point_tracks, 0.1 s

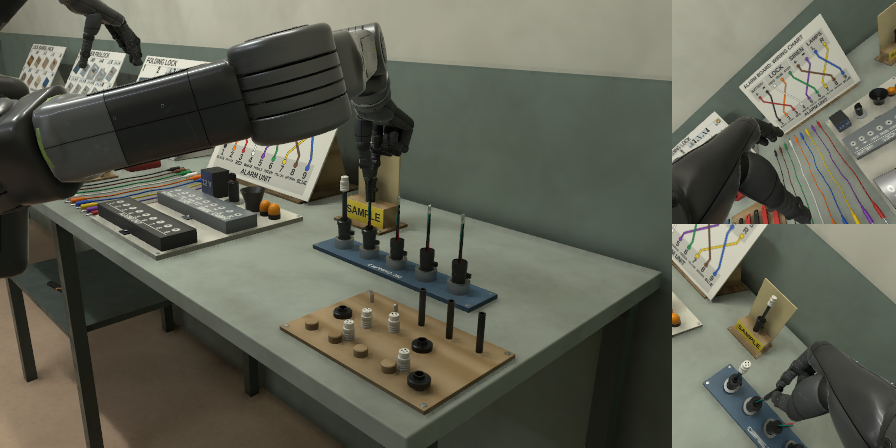R 58 -87 997, -6 92 39, 51 -31 80, 0, tips 16 36 124, 16 55 126, 7 44 66, -10 42 59, -21 41 53. L -467 -338 1280, 0 95 32, -74 22 -64, 96, tips 15 12 123, 21 -106 124, 4 -106 125, -13 -107 122, -28 -104 102. Base. Camera 1197, 0 -95 -32
0: (377.3, 94.6, 0.950)
1: (368.1, 170.4, 0.989)
2: (373.8, 167.5, 1.005)
3: (0.016, 0.036, 0.124)
4: (0.016, 0.055, 0.126)
5: (0.007, 0.044, 0.066)
6: (-0.010, 0.042, 0.059)
7: (-0.021, 0.041, 0.053)
10: (103.0, -1.3, 1.242)
11: (82.0, 61.5, 1.243)
12: (136.3, 58.9, 1.318)
13: (0.015, 0.012, 0.123)
14: (0.021, -0.106, 0.124)
15: (0.004, -0.106, 0.125)
16: (-0.013, -0.107, 0.122)
17: (-0.028, -0.104, 0.102)
base: (0.000, 0.000, 0.000)

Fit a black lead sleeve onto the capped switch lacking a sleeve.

0: (376.9, 102.6, 0.954)
1: (367.6, 177.7, 0.992)
2: (373.4, 174.7, 1.009)
3: (0.017, 0.042, 0.122)
4: (0.017, 0.047, 0.124)
5: (0.007, 0.044, 0.067)
6: (-0.010, 0.041, 0.059)
10: (103.1, -1.3, 1.242)
11: (82.1, 61.6, 1.243)
12: (136.3, 58.9, 1.318)
